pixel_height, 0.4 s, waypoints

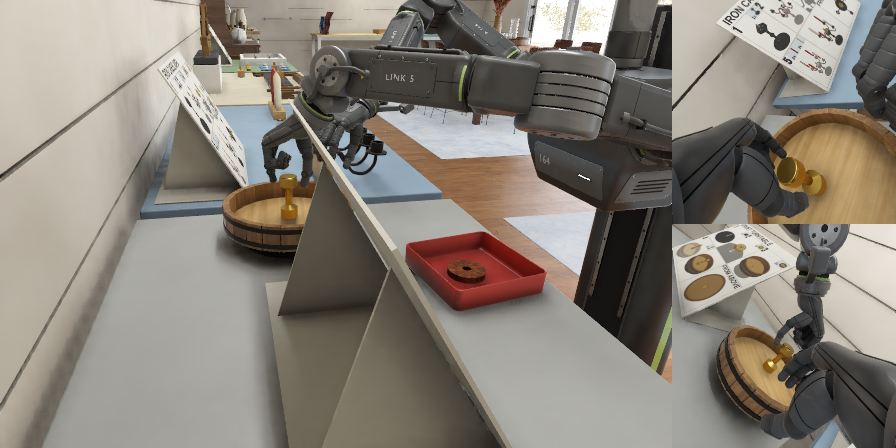R 8 258 868, -21 94 -27, -58 -34 -74, 40, tips 13 13 105, 18 65 105, 4 65 105, -10 65 102, -23 68 92. L -76 256 760, 0 100 0, 92 0 -39, 29, tips 13 -11 104, 12 -68 105, 5 -37 62, -8 -34 55, -18 -33 50. Base. Camera 366, 0 41 91, 100 -1 0

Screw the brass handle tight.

R337160108500500500501t500500500i500500499m500500500r500500500l500500500 L287177110500428501499t500500500i501499499m500500500r500500499l500500500 B500500500
